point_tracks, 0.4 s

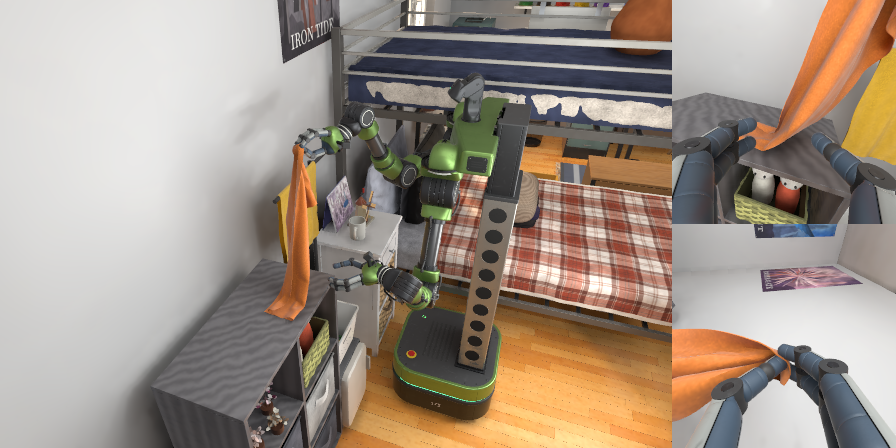R -102 -236 1382, -77 23 -60, 9 -88 -46, 0, tips 0 -5 145, 12 2 147, -12 3 147. L -1 157 1456, -97 5 22, 15 -57 81, 59, tips 0 39 146, 12 -38 147, -12 -38 147. Camera 1985, -3 -84 -54
0: (332.0, 139.2, 1.454)
1: (300.9, 147.2, 1.386)
2: (301.3, 140.8, 1.377)
3: (0.000, -0.005, 0.145)
4: (0.012, 0.002, 0.147)
5: (-0.012, 0.003, 0.147)
10: (372.4, 271.8, 1.430)
11: (336.6, 264.7, 1.488)
12: (332.7, 281.2, 1.424)
13: (0.000, 0.039, 0.146)
14: (0.012, -0.038, 0.147)
15: (-0.012, -0.038, 0.147)

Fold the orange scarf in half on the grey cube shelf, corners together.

0: (332.4, 119.7, 1.418)
1: (300.5, 124.0, 1.346)
2: (301.3, 117.2, 1.338)
3: (0.000, 0.027, 0.123)
4: (0.012, -0.024, 0.131)
5: (-0.012, -0.025, 0.131)
10: (372.4, 271.7, 1.430)
11: (336.6, 264.7, 1.488)
12: (332.7, 281.3, 1.424)
13: (0.000, 0.040, 0.146)
